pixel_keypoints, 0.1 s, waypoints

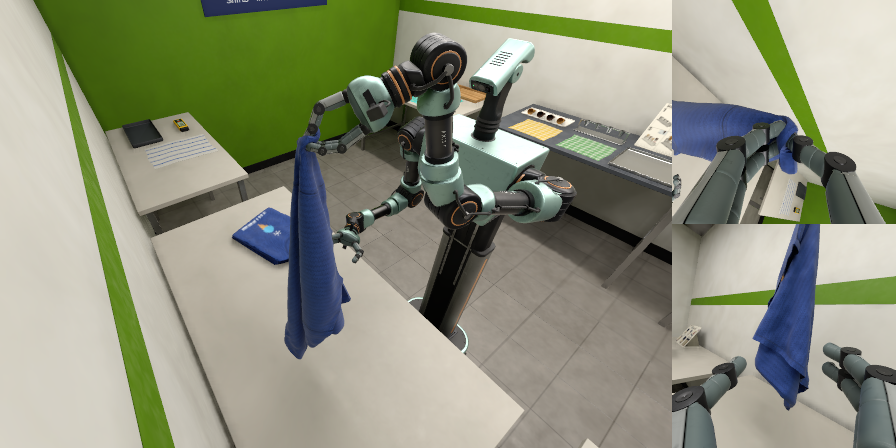R 16 98 1016, -25 43 -86, -92 -37 8, 83, tips 0 -50 146, 12 50 147, -12 50 147. L -40 -149 542, -85 46 25, -52 -75 -42, 0, tips 0 7 146, 12 -6 148, -12 -6 148. Base. Camera 1895, 0 -75 -67

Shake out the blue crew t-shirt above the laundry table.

R512523498516556496492536493t500505500i500495500m500496500 L535309498472358498478372497t500467479i500526486m500526485 B500500500
